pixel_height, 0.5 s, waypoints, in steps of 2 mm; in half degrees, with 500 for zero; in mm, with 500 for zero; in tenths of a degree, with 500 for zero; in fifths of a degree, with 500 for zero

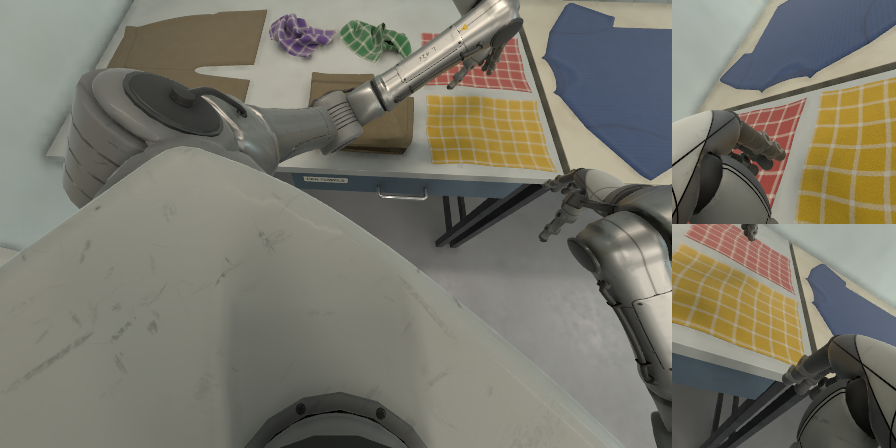R 430 468 214, 0 100 0, 46 0 89, 104, tips 9 -10 133, 25 112 135, 6 113 135, -11 113 131. L 348 468 589, -1 100 -1, -84 -1 -54, 104, tips 9 10 133, 25 -112 135, 6 -113 135, -11 -113 131. Base. Head 42 69. Camera 1378, 0 93 36, 100 0 0

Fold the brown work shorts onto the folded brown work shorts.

R546208455500500500500t500500500i500500500m500500500r500500500 L470076455500500500500t500500500 B485550622
